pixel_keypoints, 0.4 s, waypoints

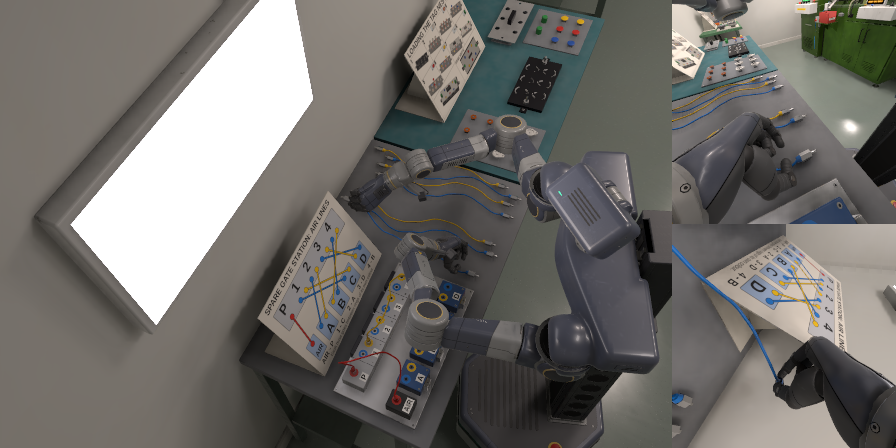R 51 -69 1832, -65 3 76, -49 74 -45, 0, tips 15 35 124, 16 56 125, 7 44 66, -10 42 59, -21 40 54. L 371 119 1799, 49 66 57, -51 75 -43, 8, tips 18 -30 106, 18 -64 108, 6 -43 74, -10 -40 66, -22 -39 60. Base. Camera 1633, -11 -55 -83

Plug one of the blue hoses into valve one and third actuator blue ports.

R544454493517456493515460495t501506498i501494498m500500501r500500500l501500499 L608520499621566499627551501t500500500i500499500m500500500r500500499l501500499 B500500500
